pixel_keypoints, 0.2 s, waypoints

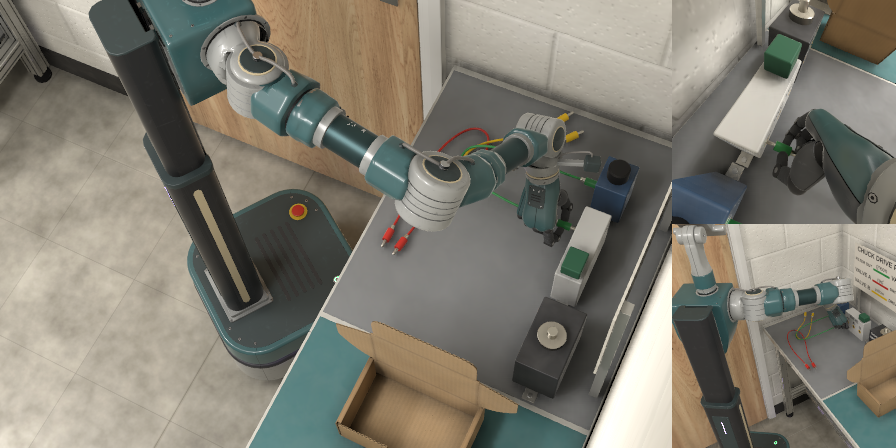R 427 4 1977, 51 31 80, -40 91 -10, 3, tips 18 34 106, 18 58 108, 7 46 62, -10 44 56, -23 42 51. Base. Camera 1845, -10 -44 -89

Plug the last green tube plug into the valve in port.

R704473499728498499725510499t501511495i502488493m500500500r500500500l501501499 B500500500
